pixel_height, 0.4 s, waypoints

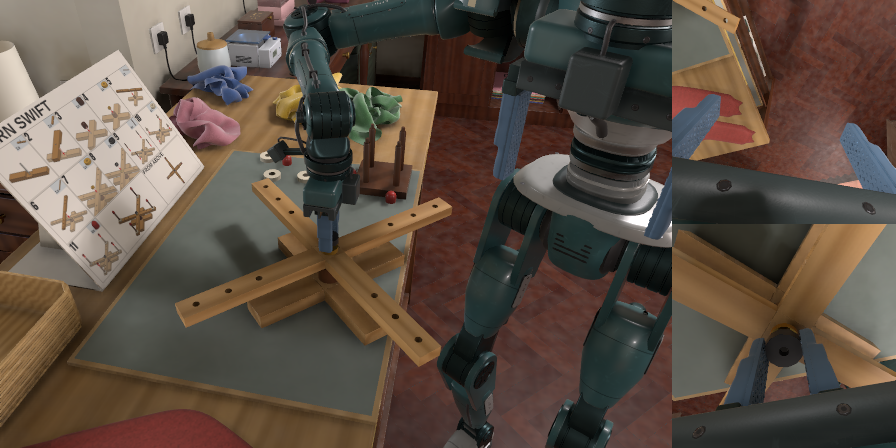R -13 530 683, -1 100 0, 24 1 97, 30. L 185 229 355, 0 100 0, 74 0 -67, 110. Base. Camera 645, 0 59 80, 100 0 0

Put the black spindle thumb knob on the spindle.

R327237114499600500470 L576188416 B500500500
